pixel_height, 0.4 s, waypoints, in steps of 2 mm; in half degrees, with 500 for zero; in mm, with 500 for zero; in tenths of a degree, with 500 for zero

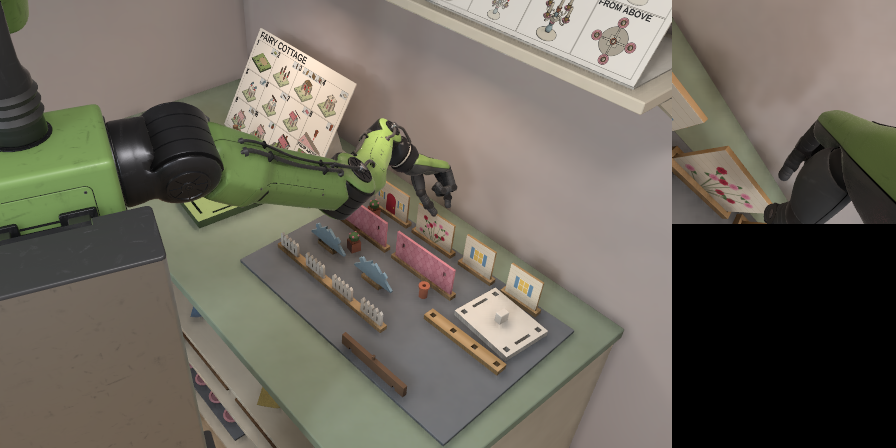R 240 911 1153, 36 84 -42, 78 -2 63, 15, tips 15 25 125, 16 68 126, 6 43 74, -10 40 66. Base. Camera 1859, 1 64 77, 100 -1 0

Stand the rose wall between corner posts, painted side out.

R438216457503496506501t500500500i500500500m500500500r500500500 B500500500
